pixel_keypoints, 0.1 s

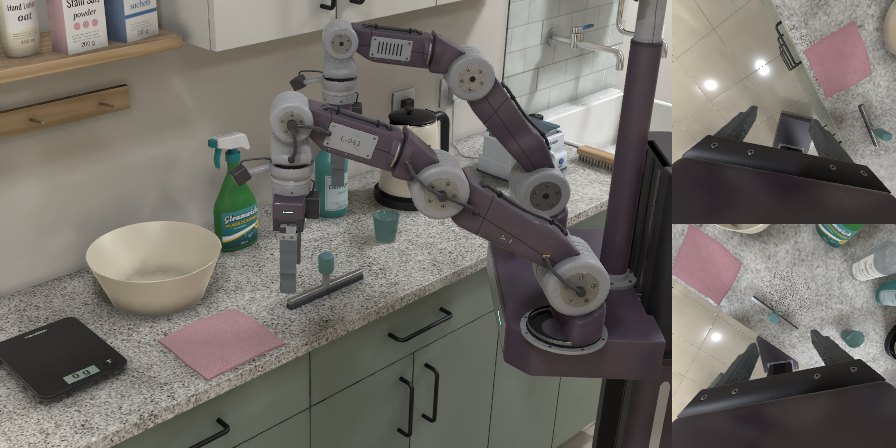R 2 -107 1838, -2 90 43, -2 -43 90, 89. L -73 75 1508, -2 90 43, 4 -43 90, 89. Camera 1841, 0 -90 -43

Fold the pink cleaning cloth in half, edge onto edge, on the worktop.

R497352491499454492490425487 L448476506446554503443598509
